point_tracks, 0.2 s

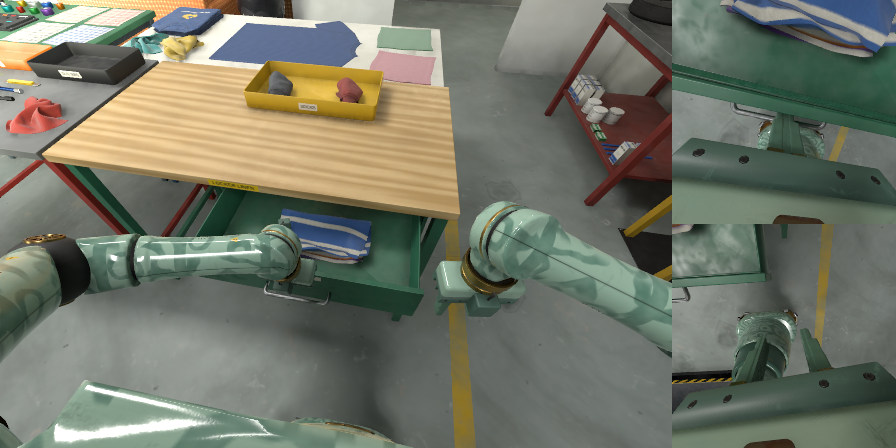R 207 145 499, 0 61 79, 100 2 -2, 44. L -95 133 670, 4 41 91, 98 15 -11, 0. Base. Head 10 52. Camera 1405, 0 -62 -79
0: (482.1, 274.0, 0.405)
1: (435.8, 306.3, 0.500)
2: (472.8, 307.2, 0.499)
10: (284.1, 265.8, 0.561)
11: (298.5, 280.8, 0.669)
12: (290.2, 279.4, 0.671)
base: (0.000, 0.000, 0.000)
head: (0.173, 0.907)

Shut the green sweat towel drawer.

0: (482.1, 273.7, 0.405)
1: (435.9, 306.1, 0.500)
2: (472.8, 307.0, 0.499)
10: (287.2, 256.3, 0.575)
11: (301.5, 271.1, 0.684)
12: (293.1, 269.7, 0.686)
